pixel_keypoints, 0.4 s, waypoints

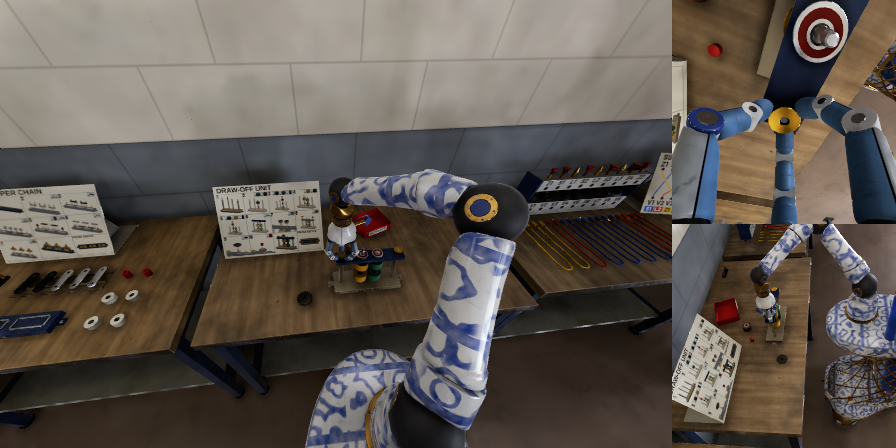R 18 100 748, 0 73 68, -6 68 -73, 24, tips 0 -20 146, 18 9 146, -17 11 146. Base. Camera 1621, 0 -73 -68

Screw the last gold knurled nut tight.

R505505499508540486501546512t500523487i470485479m528481479
